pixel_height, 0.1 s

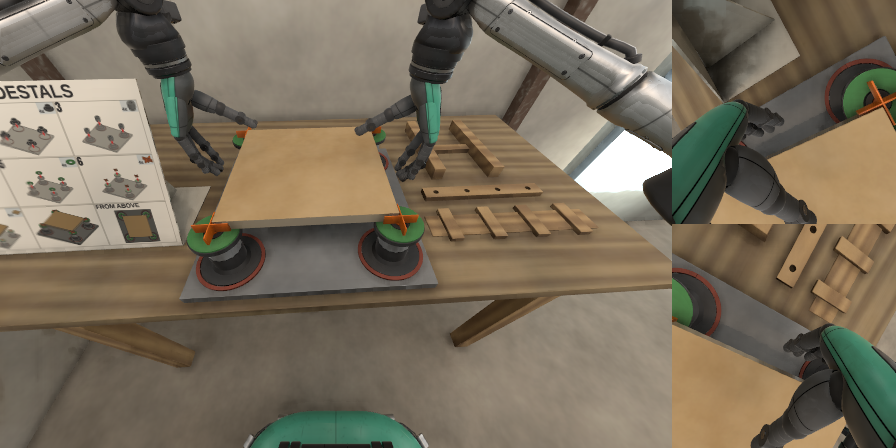R 90 233 387, -66 75 5, 75 66 -6, 96, tips 15 -12 123, 21 102 125, 4 106 125, -13 107 121, -28 104 102. L -204 232 411, 64 76 13, 74 -65 15, 96, tips 15 12 123, 21 -105 124, 4 -106 126, -13 -107 122, -28 -104 102. Base. Head 0 32. Camera 370, 0 76 65, 100 0 0

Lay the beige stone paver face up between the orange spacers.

R384136164500503496500t500501500i500503499m500500500r500500500l500499500 L227132163499498503500t500500500i500499500m500500500l500500500 B500500500
